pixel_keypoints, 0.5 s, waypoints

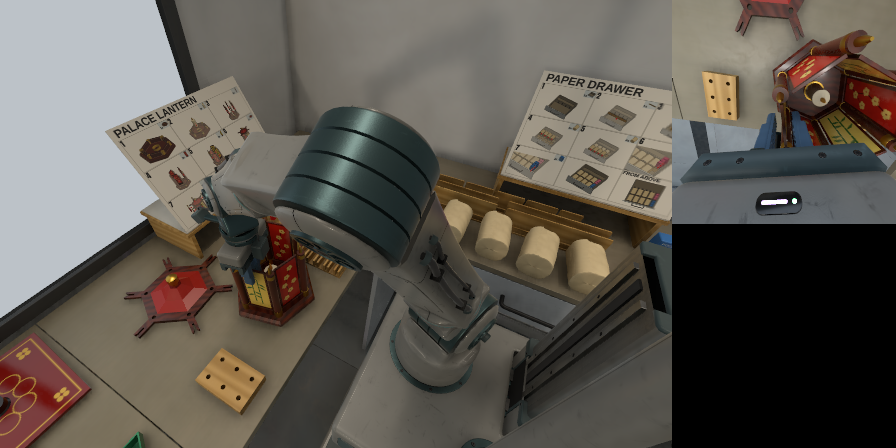R -181 108 676, -1 72 69, 26 -67 70, 22. Base. Camera 1525, 1 -72 -70

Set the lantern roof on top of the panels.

R403495457409569462419546463 B500500500
